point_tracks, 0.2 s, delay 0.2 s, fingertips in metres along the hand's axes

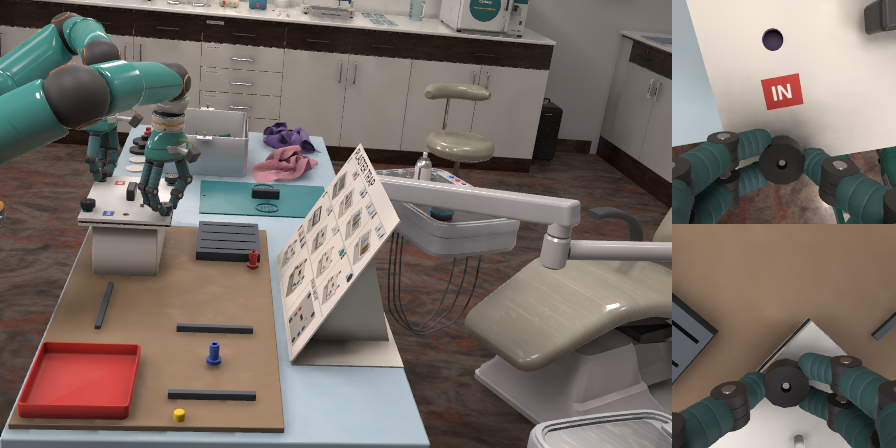R -323 -39 1557, -11 92 37, -60 23 -76, 17, tips 0 -18 145, 12 17 146, -12 15 146. L -483 -109 1690, -11 92 37, -12 36 -93, 17, tips 0 18 145, 12 -16 146, -12 -16 146. Base. Camera 720, 10 -92 -37
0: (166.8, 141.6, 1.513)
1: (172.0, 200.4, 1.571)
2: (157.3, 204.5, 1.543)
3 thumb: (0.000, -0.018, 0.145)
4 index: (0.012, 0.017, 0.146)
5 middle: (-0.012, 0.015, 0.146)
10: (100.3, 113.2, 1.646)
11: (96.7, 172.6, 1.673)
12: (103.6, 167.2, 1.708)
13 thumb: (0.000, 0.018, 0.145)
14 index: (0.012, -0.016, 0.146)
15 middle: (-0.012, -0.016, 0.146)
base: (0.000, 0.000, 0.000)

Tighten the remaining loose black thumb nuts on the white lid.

0: (167.5, 141.9, 1.512)
1: (171.6, 203.2, 1.557)
2: (159.9, 202.2, 1.556)
3 thumb: (0.000, 0.010, 0.131)
4 index: (0.012, -0.006, 0.136)
5 middle: (-0.012, -0.008, 0.136)
10: (99.1, 113.0, 1.646)
11: (93.7, 170.2, 1.685)
12: (104.7, 169.3, 1.697)
13 thumb: (0.000, -0.010, 0.130)
14 index: (0.012, 0.006, 0.136)
15 middle: (-0.012, 0.007, 0.136)
